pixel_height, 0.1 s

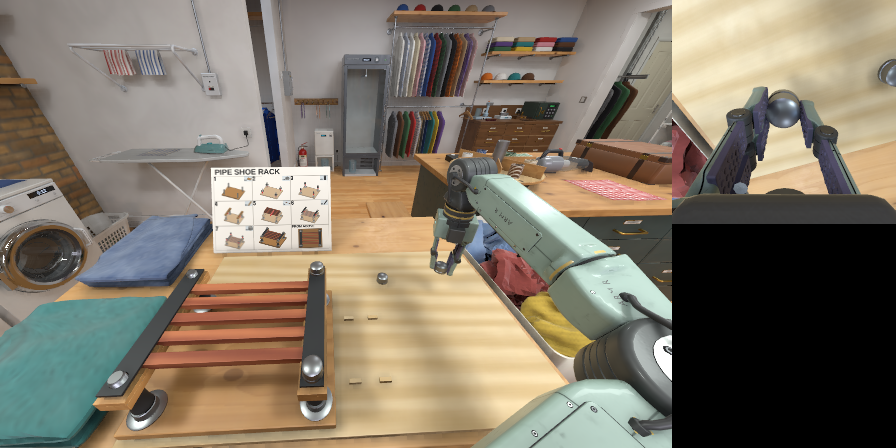R 282 402 453, 1 100 1, -95 0 33, 29. Base. Camera 511, 0 52 85, 100 0 0

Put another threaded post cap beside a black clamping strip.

R442256130500499500471 B500500500
